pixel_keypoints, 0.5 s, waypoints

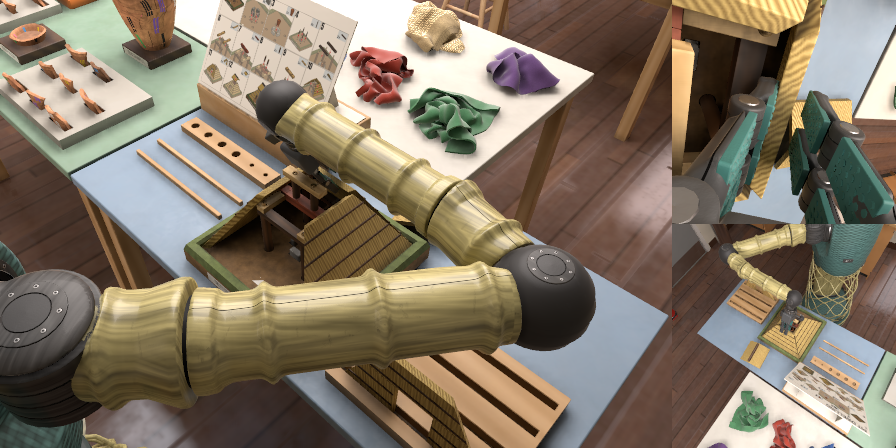R -9 -94 1100, 32 38 87, 62 -78 11, 21. Base. Camera 877, 0 -70 -72

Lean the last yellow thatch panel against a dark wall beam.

R473371496485438492499414496 B500500500
